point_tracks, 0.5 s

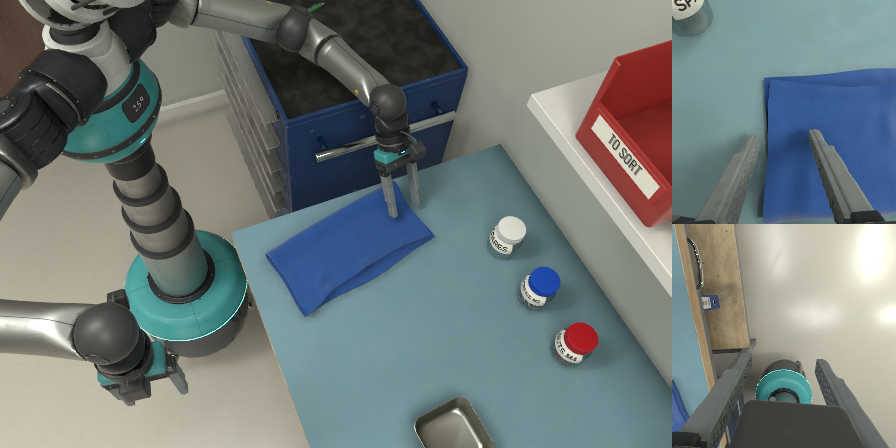R -265 248 864, -1 54 84, -97 18 -13, 66. L 143 -41 1230, 20 83 52, -81 44 -39, 52. Camera 1962, 2 -51 -86
0: (132.3, 363.8, 0.763)
1: (184.6, 384.7, 0.869)
2: (125.3, 397.7, 0.858)
10: (395.0, 152.5, 1.168)
11: (390.2, 210.9, 1.216)
12: (416.2, 196.4, 1.244)

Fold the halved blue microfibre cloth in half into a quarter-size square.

0: (132.3, 363.9, 0.763)
1: (184.6, 384.8, 0.869)
2: (125.4, 397.8, 0.858)
10: (394.0, 158.4, 1.185)
11: (389.3, 215.8, 1.233)
12: (415.0, 201.5, 1.261)
